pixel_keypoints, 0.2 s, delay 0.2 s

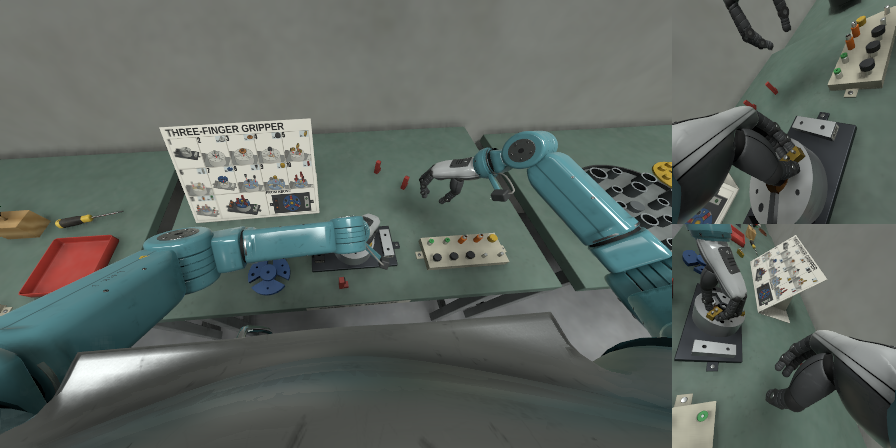R 269 -77 611, 0 53 85, -81 -49 31, 30, tips 15 24 125, 24 69 126, 7 70 125. L 86 51 645, 2 53 85, -45 76 -47, 13, tips 15 -30 124, 23 -59 126, 6 -59 126. Base. Camera 651, 0 -53 -85

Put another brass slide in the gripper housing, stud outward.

R616407500606464498587449502t500500500i500500500m500500500 L534490498526534494532516503t500507500i500492500m500492500 B500500500
